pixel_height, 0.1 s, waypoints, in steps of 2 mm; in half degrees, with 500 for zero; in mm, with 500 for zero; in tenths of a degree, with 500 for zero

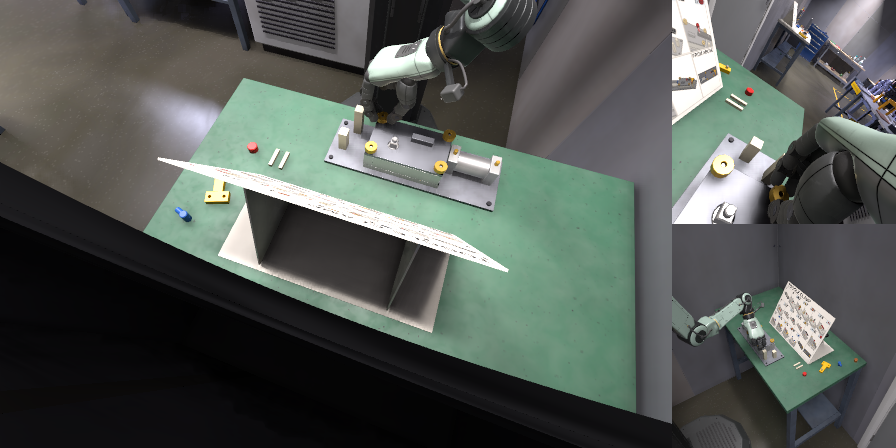R 91 506 467, -3 100 1, -89 -3 46, 14, tips 18 39 148, 31 72 150, 8 72 150, -14 52 67. Base. Camera 1405, -1 92 40, 100 1 0

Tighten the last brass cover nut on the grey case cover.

R383112450500506499487t501520493i498491497m500491496r500499501 B499500500
